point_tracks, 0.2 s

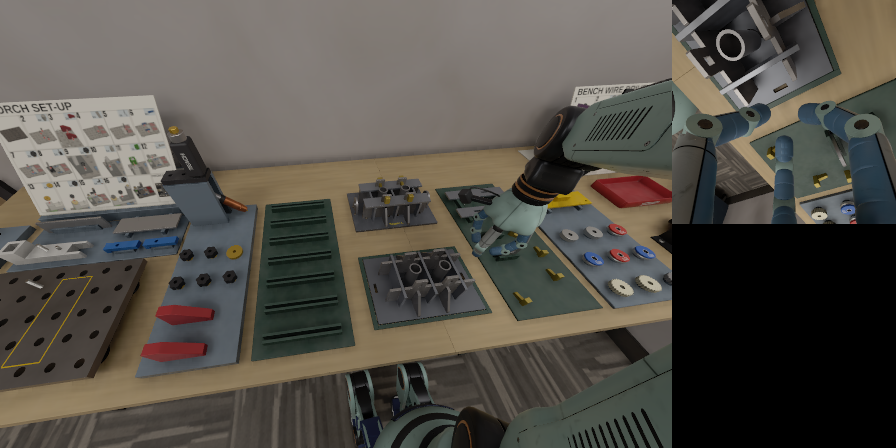R 328 50 498, -4 67 74, 79 -44 44, 30, tips 0 -22 147, 20 12 146, -20 12 147. Base. Camera 536, 0 -64 -77
0: (517.4, 206.2, 0.409)
1: (476.8, 250.8, 0.487)
2: (487.9, 240.0, 0.509)
3: (0.000, -0.022, 0.147)
4: (0.020, 0.012, 0.146)
5: (-0.020, 0.012, 0.147)
base: (0.000, 0.000, 0.000)

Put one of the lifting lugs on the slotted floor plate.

0: (524.5, 205.0, 0.416)
1: (486.0, 250.3, 0.493)
2: (493.5, 237.3, 0.518)
3: (0.000, -0.023, 0.147)
